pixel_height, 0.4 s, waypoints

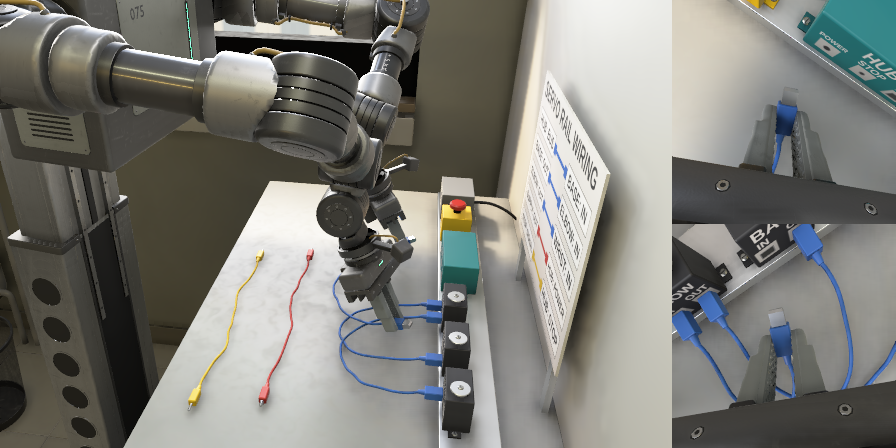R 100 625 782, 40 90 -16, -47 5 -88, 15. L 136 624 1031, 42 90 4, 21 -5 -98, 15. Base. Camera 681, 1 50 87, 100 -1 0

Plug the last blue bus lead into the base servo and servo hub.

R402333052492464494485 L408263054506537491485 B500500500
